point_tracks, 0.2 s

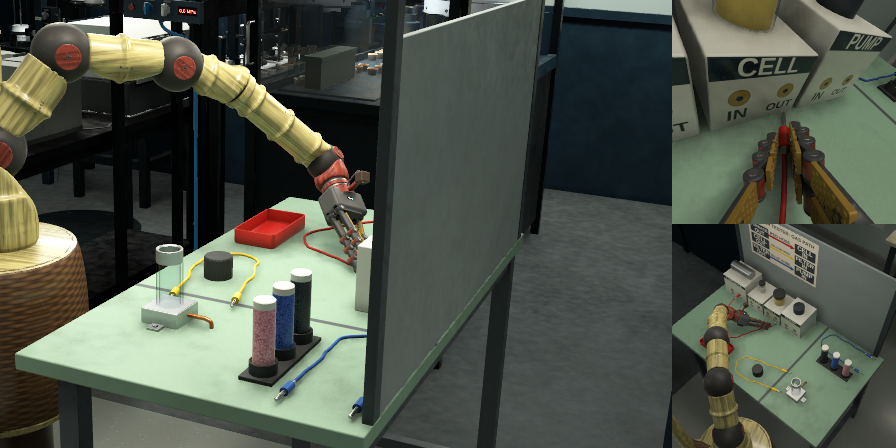R 60 77 2085, 30 77 -56, -73 -19 -66, 14. Camera 720, 4 -95 -30
0: (346.1, 215.7, 2.152)
1: (369.8, 261.4, 2.096)
2: (358.2, 258.7, 2.074)

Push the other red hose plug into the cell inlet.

0: (345.8, 217.1, 2.152)
1: (366.9, 262.5, 2.092)
2: (360.1, 260.9, 2.079)
